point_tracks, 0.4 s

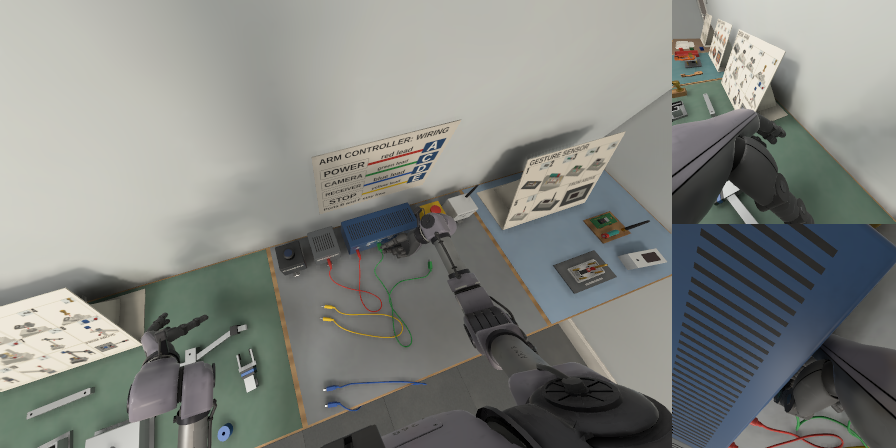R 180 89 855, -95 30 11, 22 37 90, 3, tips 14 40 123, 21 58 125, 5 59 124, -12 41 57, -27 39 53. L -416 260 610, 11 -21 97, 99 -8 -12, 96, tips 15 12 123, 26 -105 124, 5 -106 125, -16 -106 122, -40 -102 103. Base. Head -18 65. Camera 1656, 0 -42 -91
0: (413.3, 237.2, 0.841)
1: (382.1, 245.4, 0.844)
2: (382.3, 247.1, 0.865)
3: (0.014, 0.040, 0.123)
4: (0.021, 0.058, 0.125)
5: (0.005, 0.059, 0.124)
6: (-0.012, 0.041, 0.057)
7: (-0.027, 0.039, 0.053)
10: (140.7, 352.2, 0.494)
11: (201.9, 317.7, 0.603)
12: (163.4, 318.9, 0.618)
13: (0.015, 0.012, 0.123)
14: (0.026, -0.105, 0.124)
15: (0.005, -0.106, 0.125)
16: (-0.016, -0.106, 0.122)
17: (-0.040, -0.102, 0.103)
base: (0.000, 0.000, 0.000)
head: (-0.314, 1.135)

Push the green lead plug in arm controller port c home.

0: (411.7, 235.6, 0.843)
1: (380.6, 243.9, 0.847)
2: (380.8, 245.4, 0.865)
3: (0.021, 0.077, 0.101)
4: (0.019, 0.035, 0.115)
5: (0.005, 0.041, 0.114)
6: (-0.012, 0.043, 0.055)
7: (-0.027, 0.040, 0.051)
10: (140.3, 352.4, 0.493)
11: (201.6, 317.8, 0.603)
12: (163.1, 319.1, 0.617)
